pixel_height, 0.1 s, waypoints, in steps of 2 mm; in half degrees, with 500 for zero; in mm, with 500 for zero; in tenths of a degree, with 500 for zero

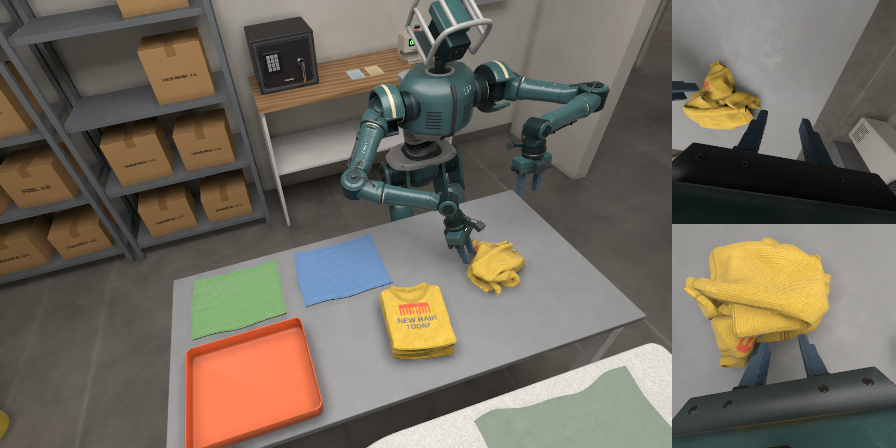R 350 971 861, 36 91 -22, -52 0 -85, 40. L 559 828 1006, 5 99 -16, 96 0 29, 45. Base. Camera 1818, -6 68 73, 100 9 0

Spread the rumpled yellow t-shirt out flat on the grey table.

R468256420501501501500 L527189495501500500500 B500500500
